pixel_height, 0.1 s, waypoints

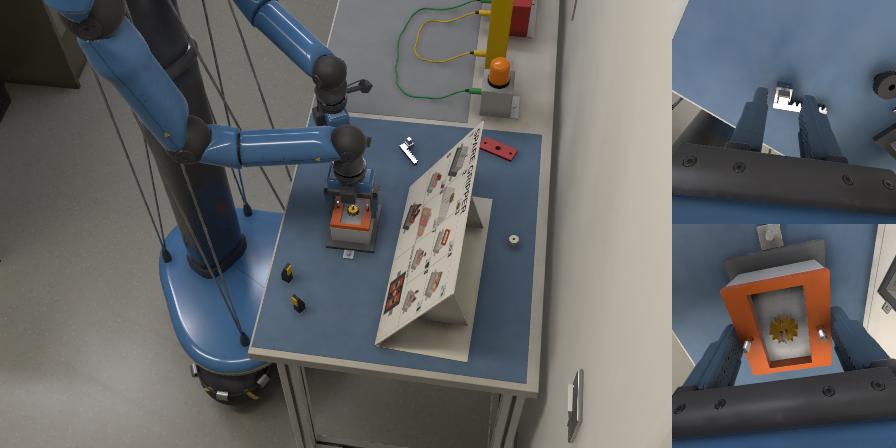R -56 1607 1166, 0 100 1, 99 0 -17, 86. L -95 1632 1388, 0 100 0, 34 0 -94, 33. Base. Camera 1682, -5 82 57, 100 6 0

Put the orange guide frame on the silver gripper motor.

R352207075500500501508 L335139048500500500500
